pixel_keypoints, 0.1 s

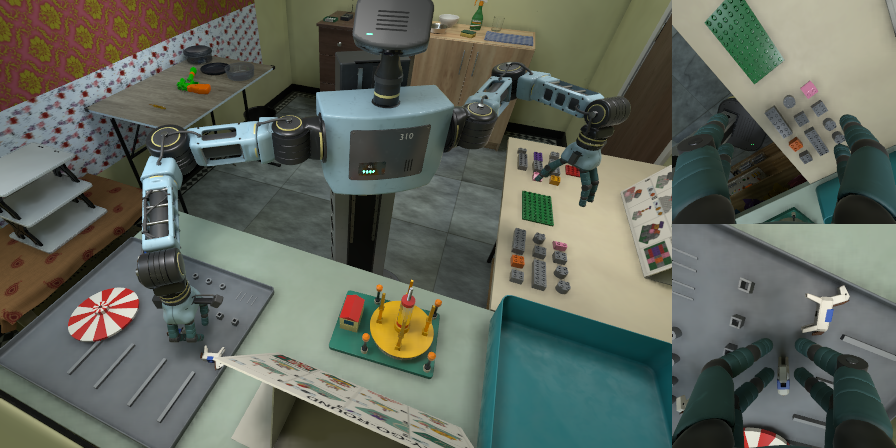R -328 242 818, 0 72 69, -1 69 -72, 22, tips 19 -19 131, 19 19 131, -19 19 131, -19 -19 131. L 636 -103 983, -1 73 68, 54 58 -61, 112, tips 19 66 131, 19 -66 131, -19 -66 131, -19 66 131. Base. Camera 1575, 1 -73 -69

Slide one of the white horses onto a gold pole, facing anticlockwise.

R343609500360644496356664503t500504500i500496500m500496500r500505500 L747388500t500500500r500500500 B500500500
